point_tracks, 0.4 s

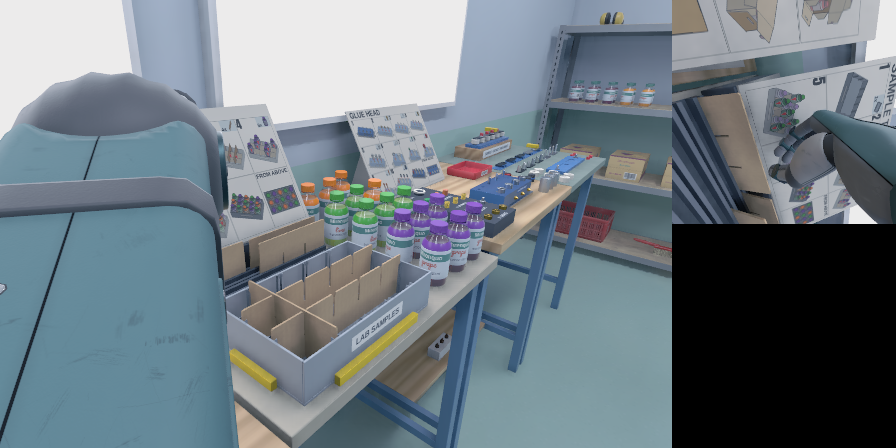R -249 26 762, 29 53 79, -81 -29 50, 13, tips 15 33 124, 21 60 125, 4 61 125. Base. Camera 412, 3 -93 -37
0: (159.6, 199.7, 0.667)
1: (206.4, 240.0, 0.754)
2: (194.9, 234.5, 0.770)
3: (0.015, 0.033, 0.124)
4: (0.021, 0.060, 0.125)
5: (0.004, 0.061, 0.125)
base: (0.000, 0.000, 0.000)

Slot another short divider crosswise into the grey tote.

0: (160.8, 202.5, 0.670)
1: (207.1, 242.7, 0.757)
2: (195.6, 237.1, 0.773)
4: (0.021, 0.061, 0.125)
base: (0.000, 0.000, 0.001)
